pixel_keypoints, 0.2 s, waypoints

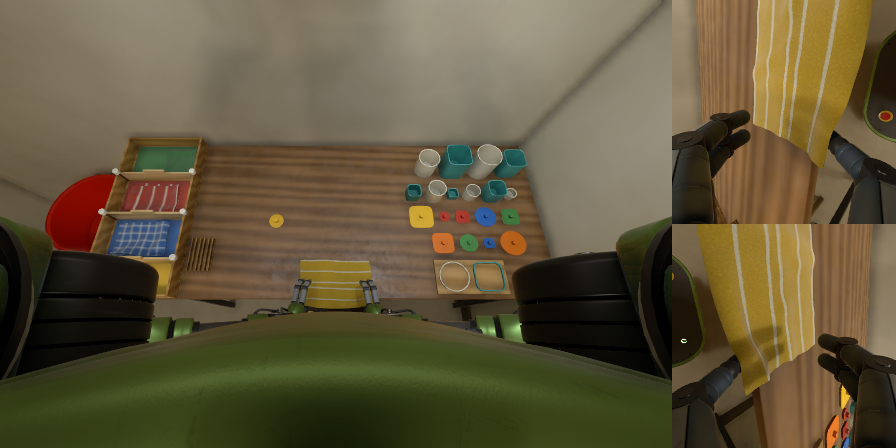R 97 235 900, -17 -41 90, 0 -91 -42, 71, tips 0 -45 146, 12 44 147, -12 44 146. L -100 232 901, 18 -41 89, -1 91 42, 71, tips 0 45 145, 12 -43 147, -12 -43 147. Base. Head 0 69. Camera 963, 0 -36 -93

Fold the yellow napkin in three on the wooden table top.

R539643501527618499528589503t500505500i500495500m500495500 L458642501470617498469588503t500495500i500505500m500505500 B500500500 E500500
